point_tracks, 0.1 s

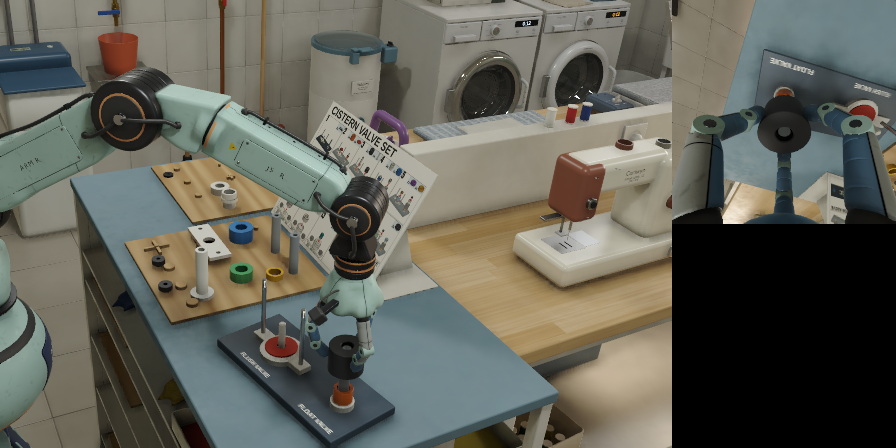R 17 198 1248, -7 87 48, -43 -46 78, 51, tips 0 -32 146, 29 17 146, -29 17 146. Base. Camera 902, 6 -87 -48
0: (351.6, 285.4, 1.191)
1: (355.8, 363.2, 1.221)
2: (336.0, 336.9, 1.276)
3: (0.000, -0.032, 0.146)
4: (0.029, 0.017, 0.146)
5: (-0.029, 0.017, 0.146)
base: (0.000, 0.000, 0.000)

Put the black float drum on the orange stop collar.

0: (351.0, 295.1, 1.199)
1: (353.3, 369.3, 1.234)
2: (337.7, 348.3, 1.278)
3: (0.000, -0.018, 0.141)
4: (0.011, 0.005, 0.138)
5: (-0.011, 0.007, 0.139)
